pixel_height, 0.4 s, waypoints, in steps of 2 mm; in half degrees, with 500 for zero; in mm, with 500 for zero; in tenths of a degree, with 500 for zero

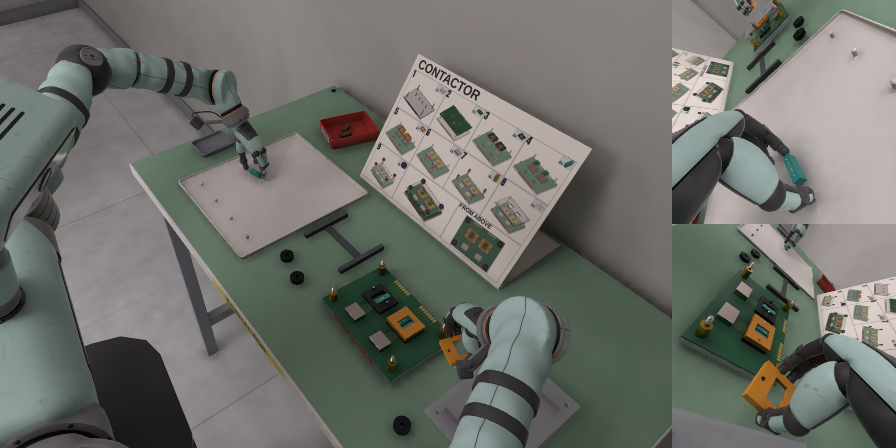R 193 708 443, 0 100 0, -28 0 96, 38, tips 12 14 104, 18 64 105, 3 65 106. L -191 767 954, 0 100 0, -79 0 61, 26, tips 13 -12 105, 12 -64 105, 5 -37 62. Base. Camera 1647, 0 70 71, 100 0 0

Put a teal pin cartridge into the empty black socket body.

R459346470500500500485t502528492i500481496m501490498 L254170440500500500497t500497500i500500500m500500500 B500500500
